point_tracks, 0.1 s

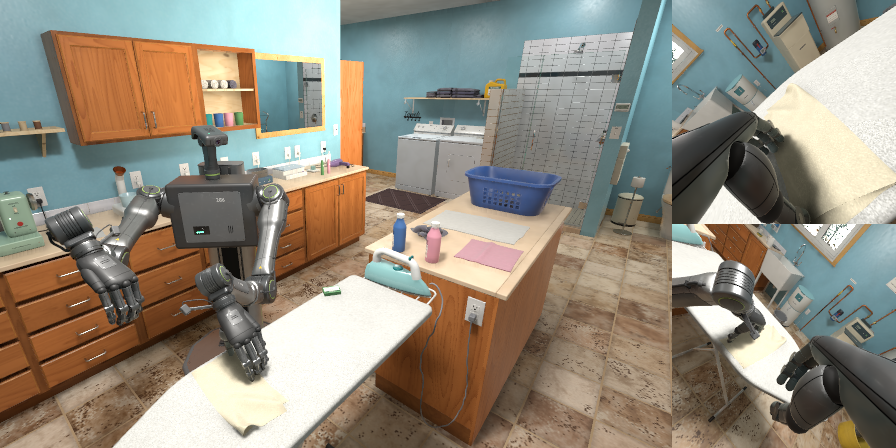R -527 220 874, -1 95 32, 91 14 -38, 26, tips 18 33 148, 25 78 149, 5 78 149, -15 78 145, -33 81 130. L -266 389 978, 7 91 40, -69 -25 68, 101, tips 18 5 147, 25 -120 148, 4 -108 148, -15 -112 145, -32 -109 129. Camera 1611, -1 -93 -36
0: (116.0, 267.3, 0.836)
1: (118.9, 308.6, 0.883)
2: (131.5, 312.9, 0.865)
3: (0.018, 0.033, 0.148)
4: (0.025, 0.078, 0.149)
5: (0.005, 0.078, 0.149)
6: (-0.015, 0.078, 0.145)
7: (-0.033, 0.081, 0.130)
10: (232.4, 327.7, 0.930)
11: (229.9, 350.8, 1.019)
12: (251.5, 373.3, 0.936)
13: (0.018, 0.005, 0.147)
14: (0.025, -0.120, 0.148)
15: (0.004, -0.108, 0.148)
16: (-0.015, -0.112, 0.145)
17: (-0.032, -0.109, 0.129)

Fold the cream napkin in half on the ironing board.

0: (115.6, 267.4, 0.836)
1: (118.5, 308.6, 0.883)
2: (131.1, 312.9, 0.865)
3: (0.018, 0.034, 0.148)
10: (231.3, 328.2, 0.935)
11: (228.4, 350.4, 1.028)
12: (251.2, 374.3, 0.940)
13: (0.019, 0.012, 0.145)
14: (0.025, -0.113, 0.149)
15: (0.004, -0.114, 0.148)
16: (-0.015, -0.113, 0.144)
17: (-0.033, -0.113, 0.127)
